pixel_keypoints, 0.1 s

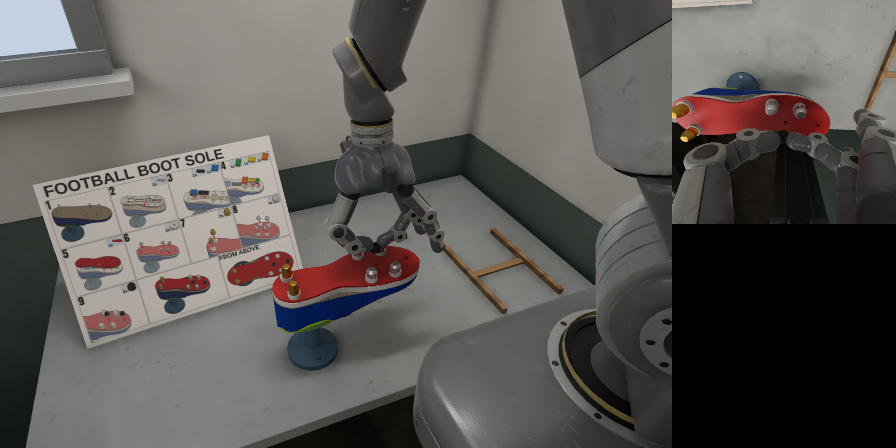R 63 36 722, 7 88 48, 94 -22 27, 7, tips 0 -17 158, 30 99 175, 0 13 160, -30 95 176. Base. Camera 656, -2 -81 -59

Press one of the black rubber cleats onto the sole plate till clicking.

R536430503532536504544531502t500516490i500500500m500476484r500500500 B500500500
